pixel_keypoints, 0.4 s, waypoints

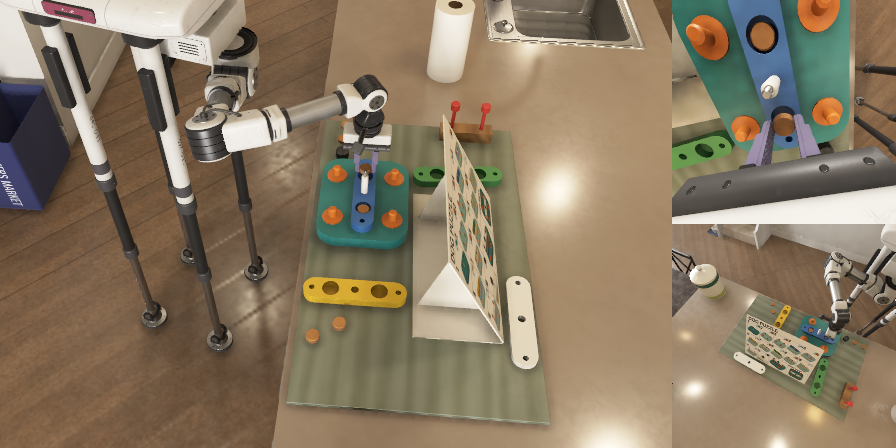R 73 -142 1616, -1 65 76, -100 -6 5, 29. Base. Camera 1226, 1 -65 -76

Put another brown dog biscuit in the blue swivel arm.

R530364506536419506520418506
